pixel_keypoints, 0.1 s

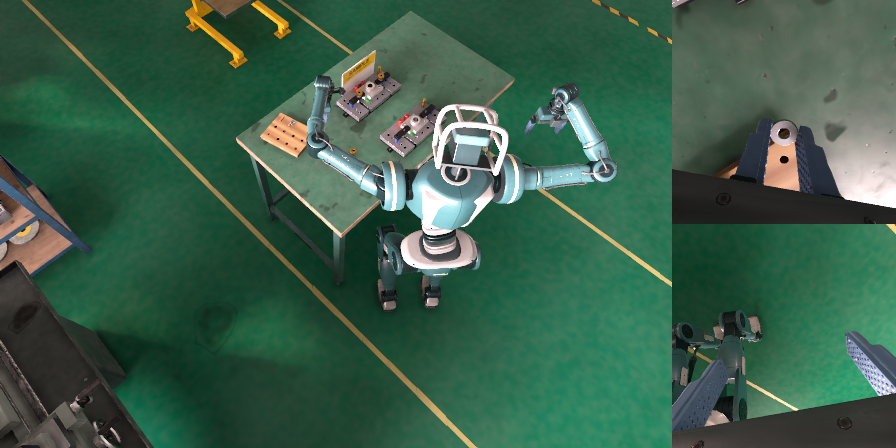R 816 -369 1748, 0 44 90, 100 -6 3, 110. L -53 -483 1996, -1 44 90, 16 88 -44, 24. Base. Camera 1668, 0 -44 -90

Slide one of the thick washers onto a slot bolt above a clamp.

R717329500 L500309499500339501499334496 B500500500
